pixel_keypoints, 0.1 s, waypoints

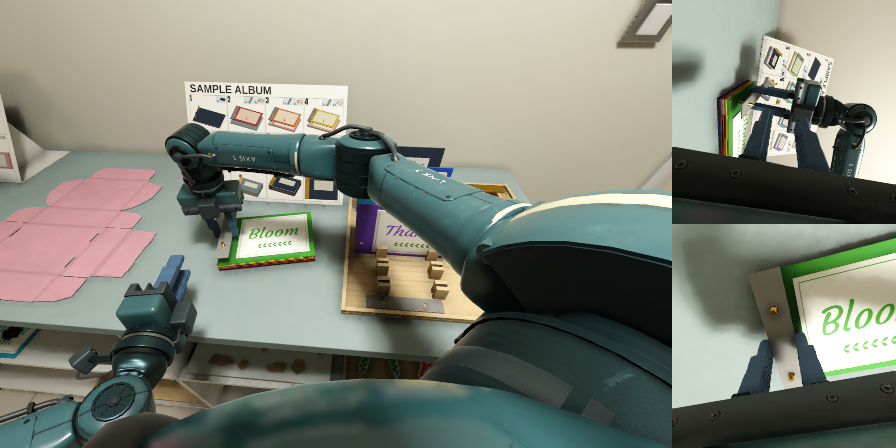R -248 15 610, -1 71 70, 99 -9 10, 27. L -263 76 454, -14 -62 77, 5 -79 -62, 26. Base. Head -36 44. Camera 485, 0 -72 -69

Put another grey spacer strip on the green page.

R373449510382513509398510507 L316667502339552500347580500 B500500500 E504499
